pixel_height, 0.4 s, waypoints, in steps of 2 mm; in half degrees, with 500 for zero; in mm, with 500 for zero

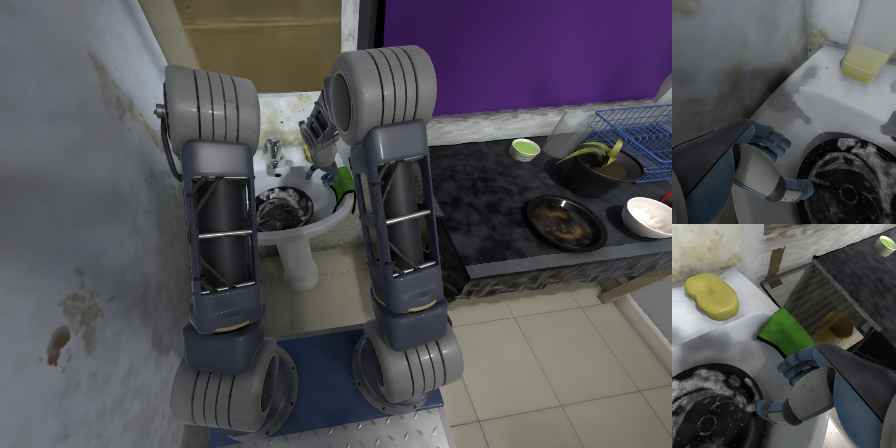R -61 570 598, -55 83 8, 79 49 38, 42, tips 13 13 104, 18 67 106, 4 69 105, -10 68 102. L -315 572 567, 51 83 23, 86 -48 -14, 45, tips 13 -9 105, 17 -67 105, 4 -67 106, -10 -67 102. Camera 1462, 0 81 59, 100 0 0

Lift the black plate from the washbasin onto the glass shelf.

R313190407494527512496t500500500i500497499m500495500r500498500 L240197408497473487492t500495500i500502500m500503500r500502500
